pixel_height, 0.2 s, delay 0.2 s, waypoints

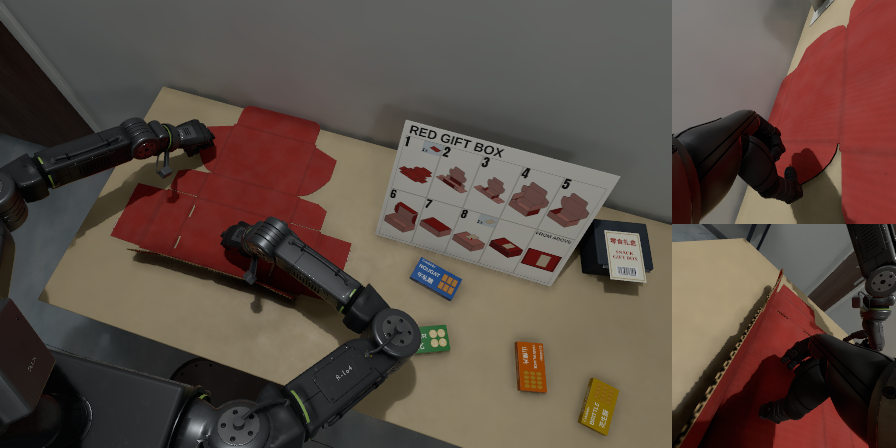R -218 1001 355, 0 100 0, -87 0 49, 59, tips 13 3 104, 18 75 106, 3 74 106, -10 73 103, -24 76 91. L -330 995 635, 4 97 25, -88 15 -46, 4, tips 13 -15 91, 16 -27 66, 5 -37 62, -8 -34 55, -18 -33 50. Base. Camera 1027, 0 92 39, 100 0 0

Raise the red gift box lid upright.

R237242026500494500521t500487499i500514499m500515500r500518499l500511494 L206147031499500500499t500499500i500499501m500500500r500500500l500500500 B500500500
